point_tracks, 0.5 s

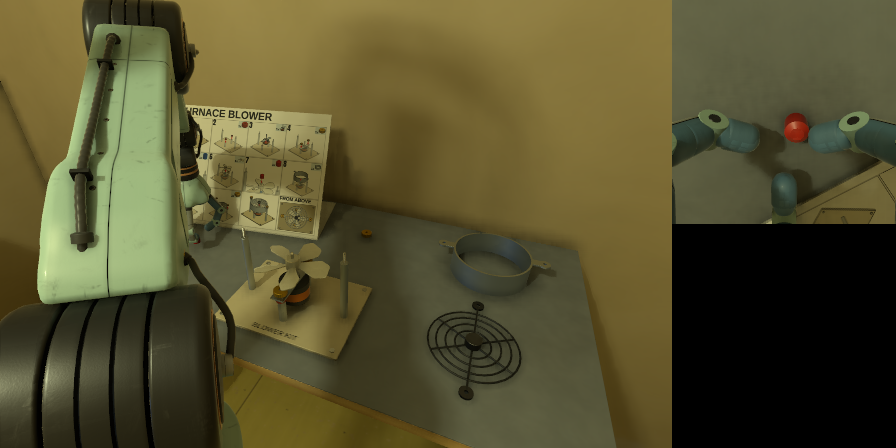R -329 23 908, 0 85 52, -14 -52 85, 36, tips 0 -26 133, 22 13 133, -22 13 133. Base. Camera 526, 0 -85 -53
0: (187.0, 186.9, 0.845)
1: (194.9, 239.0, 0.884)
2: (198.9, 226.3, 0.931)
3: (0.000, -0.026, 0.133)
4: (0.022, 0.013, 0.133)
5: (-0.022, 0.013, 0.133)
base: (0.000, 0.000, 0.000)

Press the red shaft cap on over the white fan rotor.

0: (184.3, 189.5, 0.853)
1: (192.6, 240.8, 0.892)
2: (196.6, 228.0, 0.940)
3: (0.000, -0.027, 0.133)
